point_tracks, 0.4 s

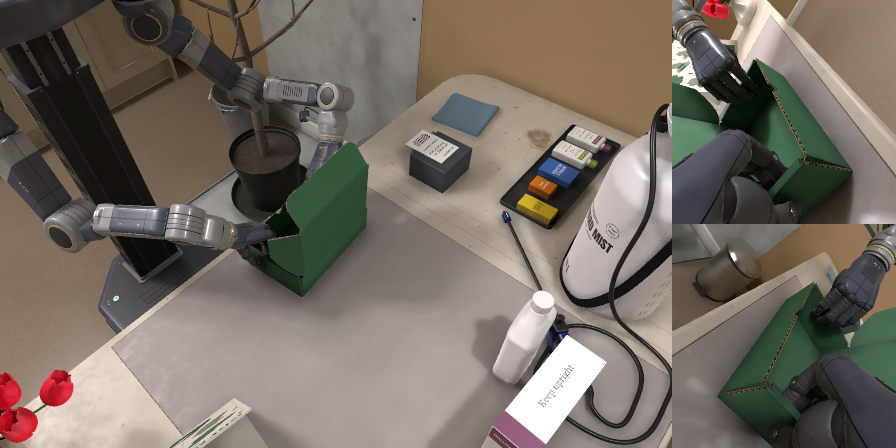R -159 83 1143, 32 75 57, 60 -63 50, 4, tips 15 37 125, 21 56 126, 4 56 126, -13 56 122, -28 55 110. L -14 -67 1257, 32 75 58, 61 -63 48, 4, tips 15 -36 124, 22 -55 125, 4 -55 126, -13 -55 122, -28 -54 109. Base. Camera 1719, -6 -64 -76
0: (241.1, 219.6, 1.075)
1: (260.3, 264.0, 1.137)
2: (267.6, 256.7, 1.149)
3: (0.015, 0.037, 0.125)
4: (0.021, 0.056, 0.126)
5: (0.004, 0.056, 0.126)
6: (-0.013, 0.056, 0.122)
7: (-0.028, 0.055, 0.110)
10: (312.3, 155.1, 1.188)
11: (332.4, 192.5, 1.263)
12: (326.3, 198.5, 1.251)
13: (0.015, -0.036, 0.124)
14: (0.022, -0.055, 0.125)
15: (0.004, -0.055, 0.126)
16: (-0.013, -0.055, 0.122)
17: (-0.028, -0.054, 0.109)
base: (0.000, 0.000, 0.000)

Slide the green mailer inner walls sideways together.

0: (270.5, 204.1, 1.098)
1: (286.5, 248.8, 1.161)
2: (293.0, 243.6, 1.169)
3: (0.017, 0.060, 0.116)
4: (0.020, 0.045, 0.122)
5: (0.004, 0.049, 0.122)
6: (-0.013, 0.051, 0.120)
7: (-0.026, 0.052, 0.109)
10: (347.1, 148.2, 1.198)
11: (363.9, 187.6, 1.269)
12: (358.4, 192.0, 1.260)
13: (0.018, -0.057, 0.116)
14: (0.021, -0.045, 0.121)
15: (0.004, -0.049, 0.123)
16: (-0.012, -0.051, 0.121)
17: (-0.026, -0.053, 0.109)
base: (0.000, 0.000, -0.001)
